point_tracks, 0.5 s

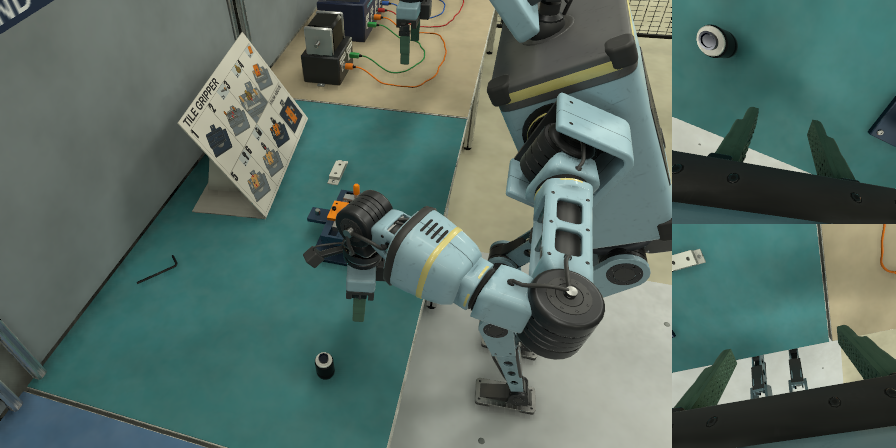R 181 -432 1301, 7 71 70, 30 -69 66, 110. L 43 142 980, -1 73 69, 8 -69 72, 55. Base. Camera 880, -7 -71 -70
0: (410.5, -3.2, 1.217)
1: (403.5, 59.1, 1.258)
2: (414.3, 34.1, 1.344)
10: (361.4, 255.7, 0.897)
11: (359.2, 284.7, 1.007)
12: (357.4, 316.8, 0.953)
base: (0.000, 0.000, 0.000)

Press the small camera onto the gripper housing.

0: (410.3, -3.2, 1.217)
1: (403.3, 59.1, 1.258)
2: (414.2, 34.1, 1.344)
10: (328.1, 300.7, 0.851)
11: (317.9, 327.9, 0.958)
12: (332.8, 362.8, 0.906)
